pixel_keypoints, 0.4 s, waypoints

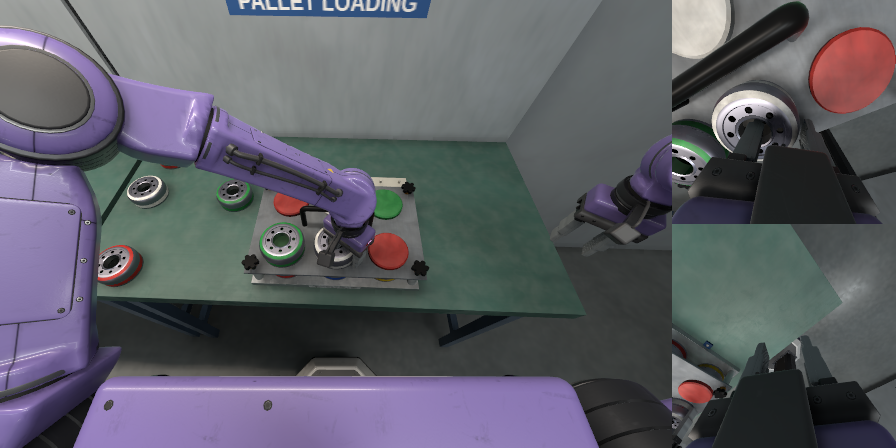R 470 33 516, 0 54 84, 83 48 -30, 48. L 26 67 599, 0 54 84, 77 54 -35, 52. Base. Head 0 57. Camera 646, 0 -54 -84

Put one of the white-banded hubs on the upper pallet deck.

R792469501 L512487449521546458498521456 B500500500
